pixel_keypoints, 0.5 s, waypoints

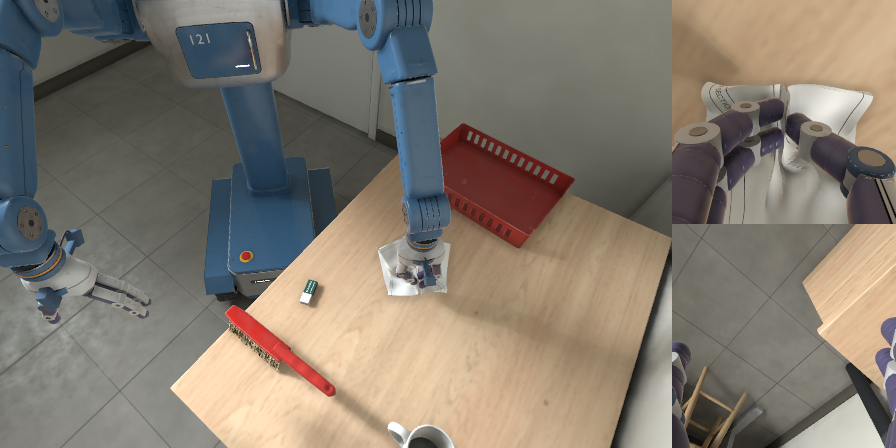R -406 149 650, 2 62 78, 99 -11 6, 126, tips 0 -75 146, 12 74 147, -12 74 147. L 181 121 841, 11 61 78, -99 10 7, 0, tips 0 9 147, 12 -7 147, -12 -6 148. Camera 799, -2 -61 -80

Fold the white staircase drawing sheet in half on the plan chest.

R222574500 L571526472585569467594566460t500484493i500511495m500512495
